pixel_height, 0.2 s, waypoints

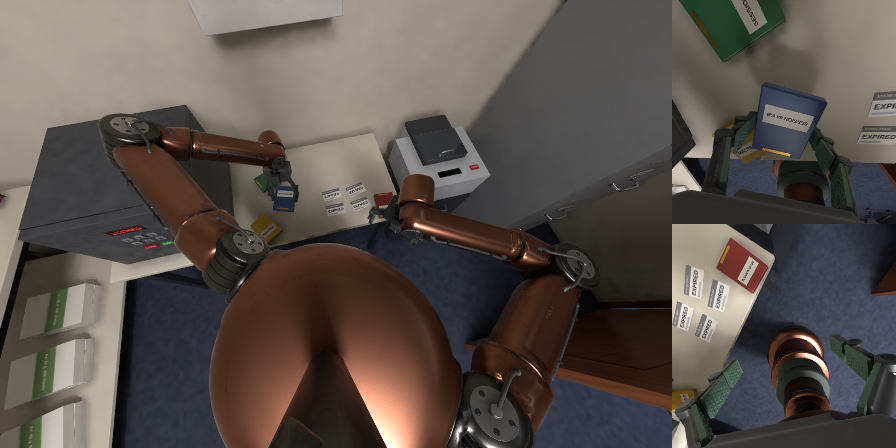R 189 731 256, 0 100 0, 86 0 -52, 138. L -225 873 465, -1 97 -24, 100 0 -6, 89. Camera 954, 0 93 36, 100 0 0

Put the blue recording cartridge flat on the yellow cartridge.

R390230223500500500500 L275205081499463500491
